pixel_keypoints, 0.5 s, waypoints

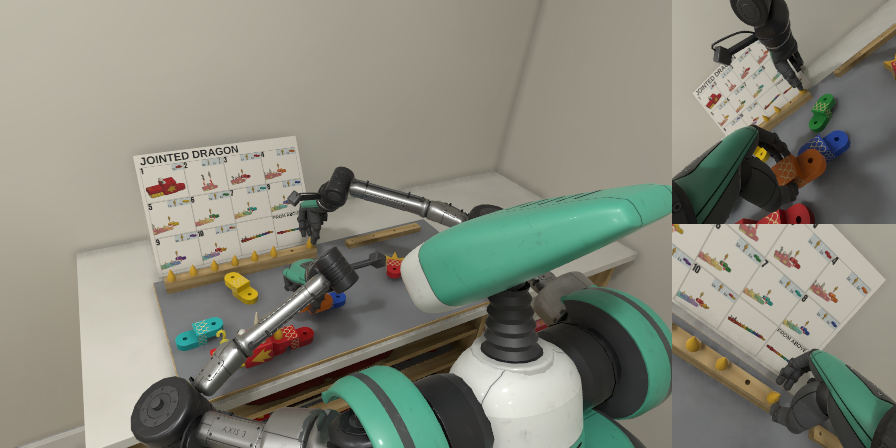R -67 30 1174, -7 85 52, -46 -49 74, 26, tips 15 26 124, 24 67 126, 6 67 126, -10 40 66, -21 39 60. L -59 159 966, -13 76 64, 45 62 -65, 33, tips 14 -22 124, 23 -71 125, 6 -70 126, -10 -43 56, -22 -42 51. Base. Camera 726, 6 -85 -53

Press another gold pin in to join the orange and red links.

R475465509476530514471521503t500507500i500491500m500489500l500500500 L484586485482656488475635480t501482496i499507498m500508497r500501500l500500500 B500500499
